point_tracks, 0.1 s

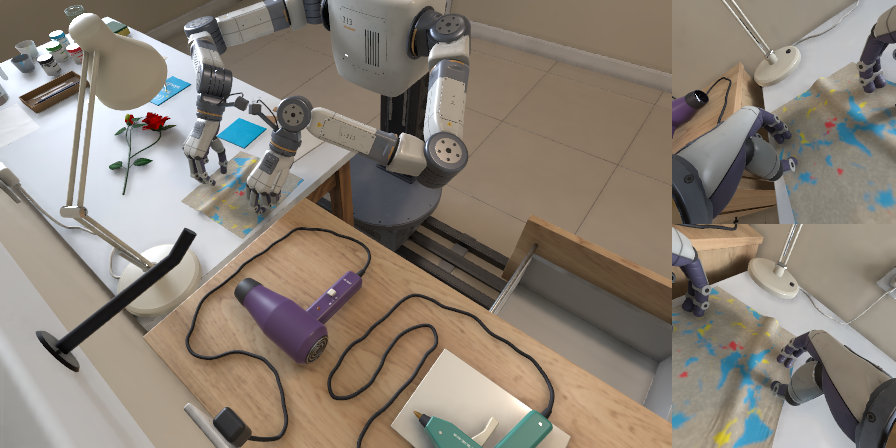R -302 -125 1003, 15 69 71, -58 64 -50, 30, tips 15 25 124, 24 69 125, 6 69 125, -10 40 66, -22 39 60. L -164 -55 933, -4 59 81, 58 -64 50, 29, tips 15 -25 125, 24 -69 126, 7 -69 125, -10 -40 66, -22 -39 60. Base. Camera 1445, -8 -62 -78
0: (196.3, 133.1, 0.919)
1: (222.4, 167.9, 1.016)
2: (208.0, 179.3, 0.991)
3: (0.015, 0.025, 0.124)
4: (0.024, 0.069, 0.125)
5: (0.006, 0.069, 0.125)
6: (-0.010, 0.040, 0.066)
7: (-0.022, 0.039, 0.060)
10: (259.3, 163.4, 0.836)
11: (271.9, 193.3, 0.945)
12: (257.9, 206.2, 0.921)
13: (0.015, -0.025, 0.125)
14: (0.024, -0.069, 0.126)
15: (0.007, -0.069, 0.125)
16: (-0.010, -0.040, 0.066)
17: (-0.022, -0.039, 0.060)
base: (0.000, 0.000, 0.000)

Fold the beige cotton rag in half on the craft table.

0: (196.6, 134.3, 0.921)
1: (221.7, 169.6, 1.016)
2: (209.4, 179.4, 0.995)
3: (0.015, 0.028, 0.125)
4: (0.024, 0.064, 0.125)
5: (0.006, 0.065, 0.126)
7: (-0.020, 0.039, 0.060)
10: (259.4, 164.7, 0.839)
11: (270.8, 195.5, 0.946)
12: (259.4, 206.1, 0.925)
13: (0.015, -0.029, 0.125)
14: (0.024, -0.062, 0.125)
15: (0.006, -0.065, 0.125)
17: (-0.020, -0.039, 0.060)
